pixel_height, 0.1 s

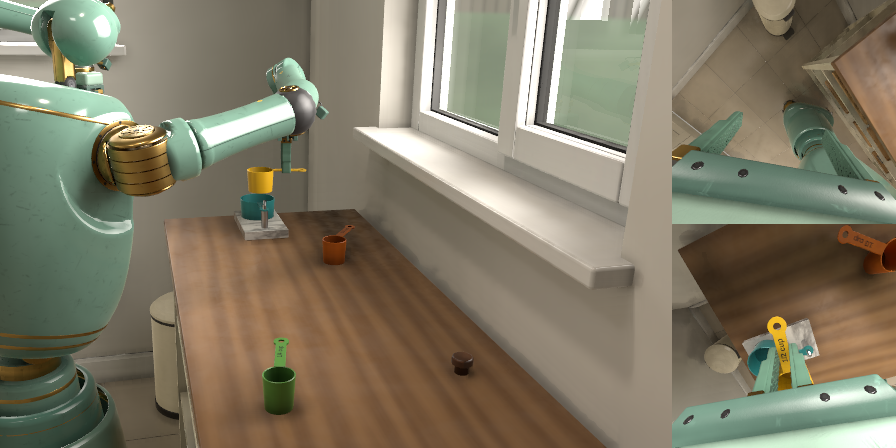R -109 381 1635, 0 100 0, 15 0 -99, 15. L -598 296 1684, 0 100 0, 80 0 -61, 110. Base. Camera 541, 1 30 95, 100 -3 0

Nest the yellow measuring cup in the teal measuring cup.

R282166161500518500494 L083121246 B500500500
